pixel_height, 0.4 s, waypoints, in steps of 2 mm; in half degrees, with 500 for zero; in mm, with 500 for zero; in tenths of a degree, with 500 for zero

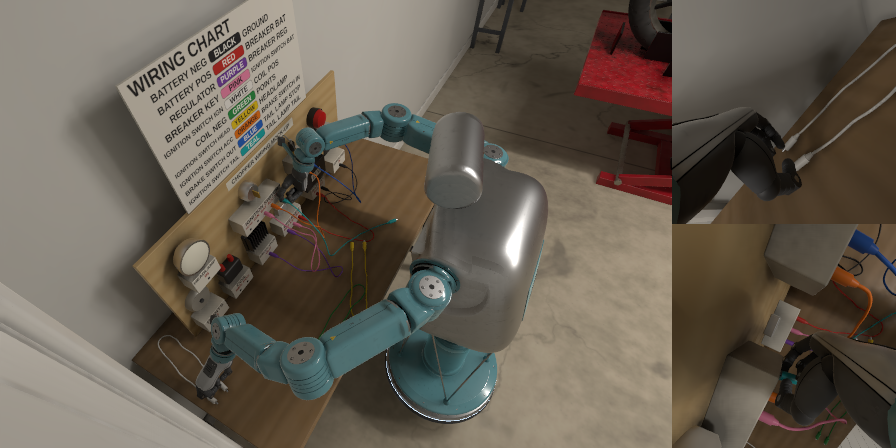R -237 900 816, -70 42 -58, 29 91 31, 0, tips 13 38 104, 22 57 109, 6 45 63. L -393 1093 319, 4 100 -3, 61 0 79, 10, tips 18 -29 106, 18 -65 108, 6 -44 74. Base. Camera 1927, -5 78 62, 100 6 0

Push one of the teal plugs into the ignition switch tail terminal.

R278201513500500500500t503508496i499486491m500500499 L219384417500500500499t500500500i500500500m500500500 B500500500
